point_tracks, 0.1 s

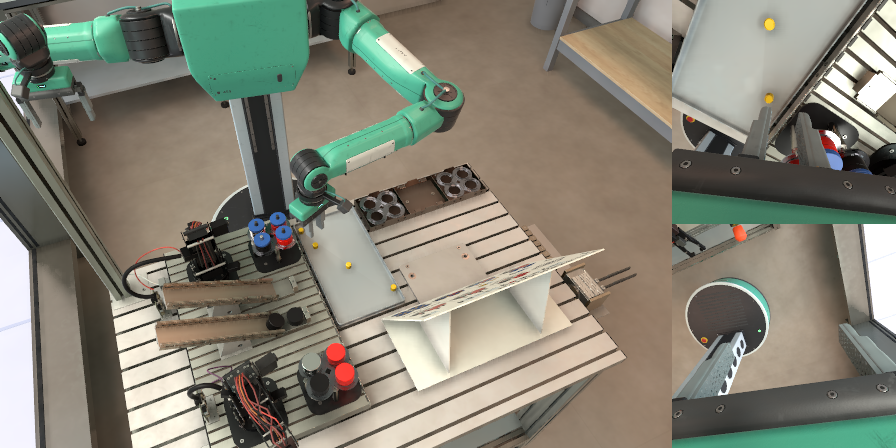R -632 -247 1173, 0 61 79, -98 17 -13, 110. L -53 10 1259, 2 62 79, -69 58 -44, 26. Base. Camera 1926, -1 -62 -78
0: (39.1, 73.3, 1.078)
1: (92.2, 113.0, 1.181)
2: (33.9, 121.0, 1.165)
10: (311.4, 195.5, 1.165)
11: (307.3, 232.5, 1.249)
12: (320.4, 221.8, 1.269)
base: (0.000, 0.000, 0.000)

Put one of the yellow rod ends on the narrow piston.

0: (39.0, 73.5, 1.078)
1: (92.2, 113.2, 1.181)
2: (33.8, 121.2, 1.165)
10: (329.0, 208.9, 1.179)
11: (323.8, 244.8, 1.263)
12: (336.5, 234.0, 1.283)
